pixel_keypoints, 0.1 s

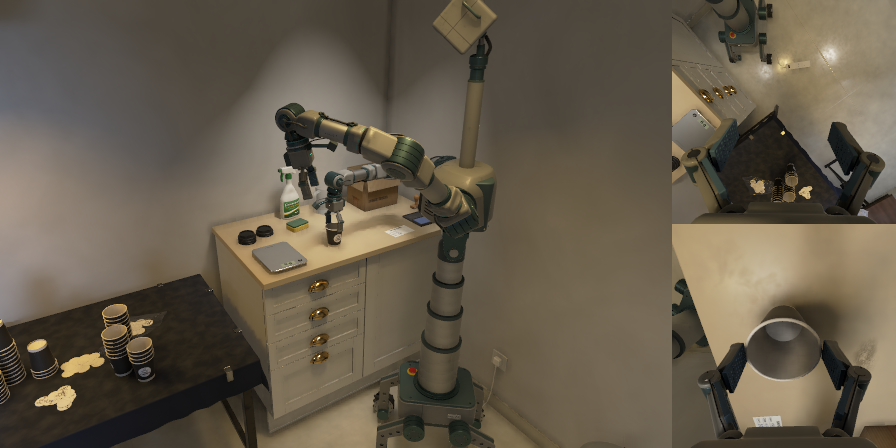R -8 12 2047, 0 91 42, -55 -35 76, 83. L -69 -91 1316, 24 89 38, -14 42 -90, 96. Base. Camera 959, 0 -91 -42

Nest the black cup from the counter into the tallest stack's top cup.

R497465500503508503492498498 L464392500 B500500500
